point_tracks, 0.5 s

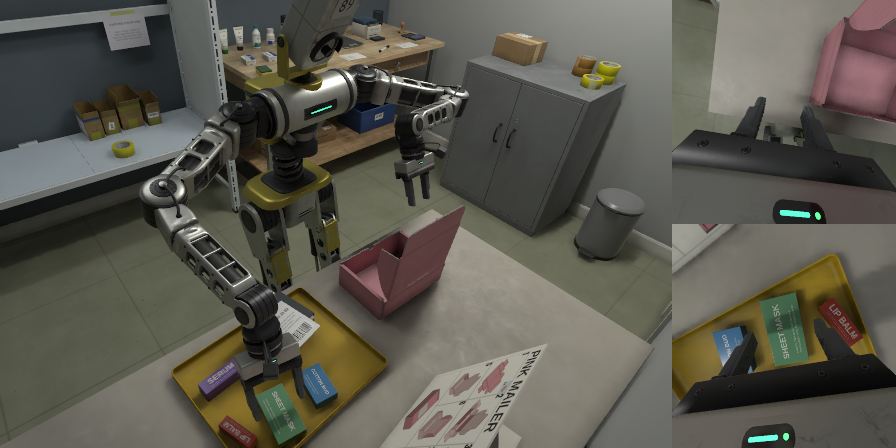R -109 337 801, 15 93 33, -86 29 -42, 80. L 236 -73 1202, 20 91 35, -77 37 -52, 50. Base. Camera 1684, 4 -78 -62
0: (264.9, 348.0, 0.761)
1: (301.2, 388.9, 0.822)
2: (252.8, 413.3, 0.780)
10: (412.5, 156.4, 1.160)
11: (409.6, 201.4, 1.184)
12: (426.1, 193.2, 1.221)
base: (0.000, 0.000, 0.000)

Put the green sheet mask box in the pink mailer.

0: (265.0, 359.3, 0.783)
1: (292.6, 402.2, 0.837)
2: (262.2, 418.1, 0.809)
10: (412.4, 156.3, 1.160)
11: (409.6, 201.4, 1.184)
12: (426.1, 193.1, 1.221)
